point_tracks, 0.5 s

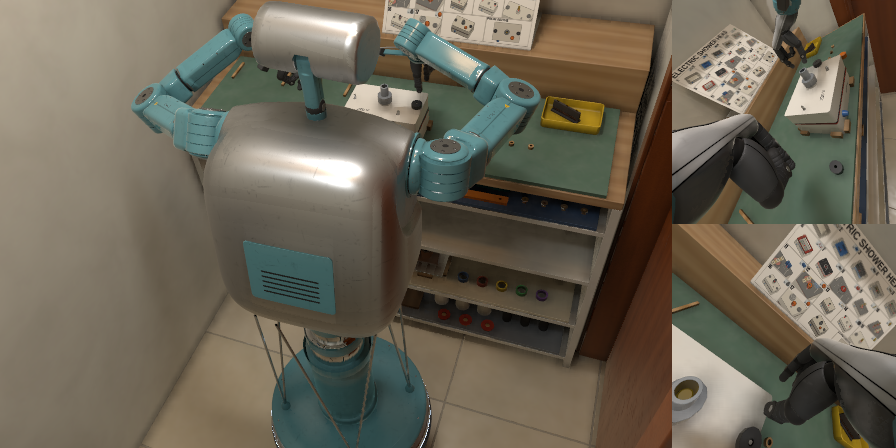R 226 -369 1677, 10 66 74, 44 -70 57, 21, tips 15 21 125, 15 72 125, 6 43 74. L -98 -365 1706, 10 66 74, -87 42 -26, 0, tips 21 -44 80, 17 -48 125, 7 -43 75. Base. Camera 1984, -10 -66 -74
0: (422.3, 40.3, 1.588)
1: (419.3, 85.3, 1.665)
2: (425.1, 76.2, 1.689)
3: (0.015, 0.021, 0.125)
4: (0.015, 0.072, 0.125)
5: (0.006, 0.043, 0.074)
10: (290.8, 45.6, 1.616)
11: (294.5, 86.3, 1.703)
12: (301.2, 83.5, 1.708)
13: (0.021, -0.044, 0.080)
14: (0.017, -0.048, 0.125)
15: (0.007, -0.043, 0.075)
base: (0.000, 0.000, 0.000)

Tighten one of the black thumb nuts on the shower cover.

0: (422.2, 38.8, 1.582)
1: (419.2, 84.1, 1.659)
2: (425.0, 74.9, 1.682)
4: (0.015, 0.072, 0.126)
5: (0.007, 0.043, 0.074)
10: (290.8, 45.7, 1.616)
11: (294.5, 86.4, 1.703)
12: (301.2, 83.6, 1.708)
13: (0.021, -0.045, 0.080)
